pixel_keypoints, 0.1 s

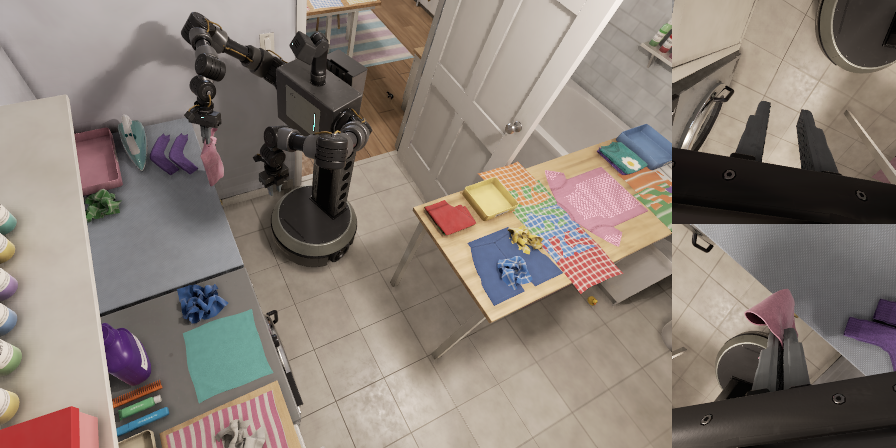R -511 -330 1500, -15 76 63, -97 -22 3, 3. L -251 -138 1560, -10 56 82, 76 -49 42, 28. Base. Camera 2238, 9 -56 -83

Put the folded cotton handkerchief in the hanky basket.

R373326509374369508372368508 L437419500 B500500500
